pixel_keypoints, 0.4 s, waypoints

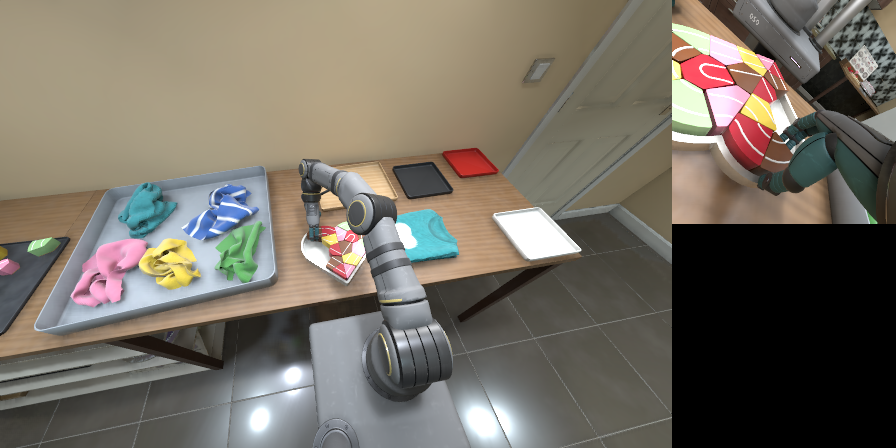R -70 27 791, 1 63 78, -4 78 -63, 46, tips 13 9 105, 18 68 106, 4 66 106. Base. Head -10 52. Camera 678, 0 -62 -79

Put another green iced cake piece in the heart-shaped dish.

R476474489480495495479521487t500501500i500500500m500501500 B500500500 E499497
